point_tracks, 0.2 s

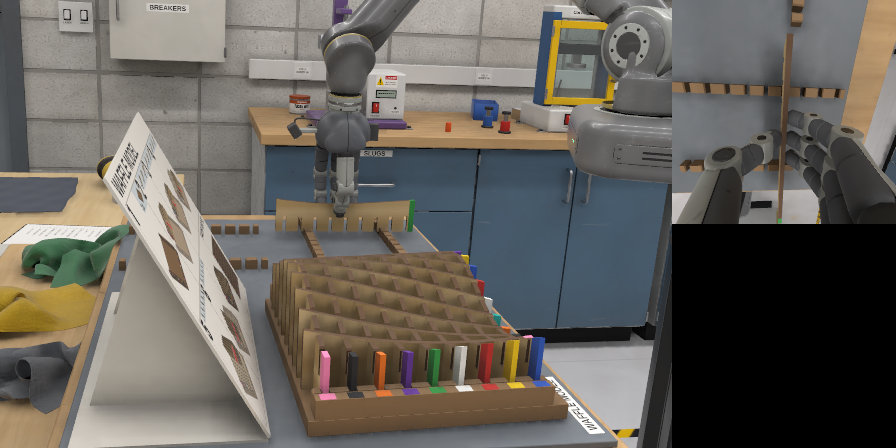R 5 -40 1475, -6 94 33, -16 -33 93, 1, tips 0 -14 176, 30 11 178, 0 11 179, -30 12 178. Base. Camera 428, 5 -96 -27
0: (341.6, 138.7, 1.435)
1: (338.7, 203.1, 1.465)
2: (336.9, 199.7, 1.485)
3: (0.000, -0.014, 0.176)
4: (0.030, 0.011, 0.178)
5: (0.000, 0.011, 0.179)
6: (-0.030, 0.012, 0.178)
base: (0.000, 0.000, 0.000)

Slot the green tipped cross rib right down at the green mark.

0: (341.9, 130.2, 1.432)
1: (339.0, 194.9, 1.461)
2: (337.2, 191.7, 1.480)
3: (0.000, 0.015, 0.160)
4: (0.030, -0.005, 0.171)
5: (0.000, -0.007, 0.171)
6: (-0.030, -0.002, 0.172)
